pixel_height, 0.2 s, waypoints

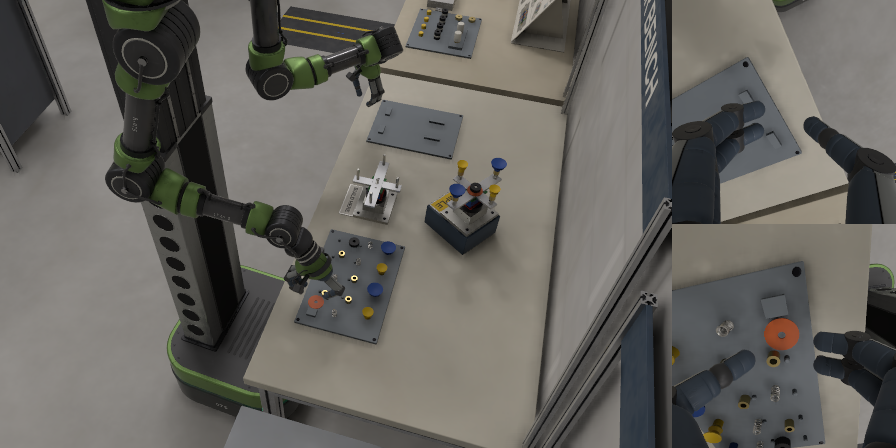R -44 1328 900, 0 100 0, -92 0 39, 48, tips 0 -33 129, 12 32 130, -12 32 130. L 99 1254 1575, 0 100 0, -67 0 75, 36, tips 0 27 145, 12 -26 147, -12 -26 146. Base. Camera 1374, 1 76 65, 100 -1 0

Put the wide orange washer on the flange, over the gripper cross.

R314297027t500500500i500499501m500499500 L365095120500500500499t500500500i500500500m500500500 B500500500
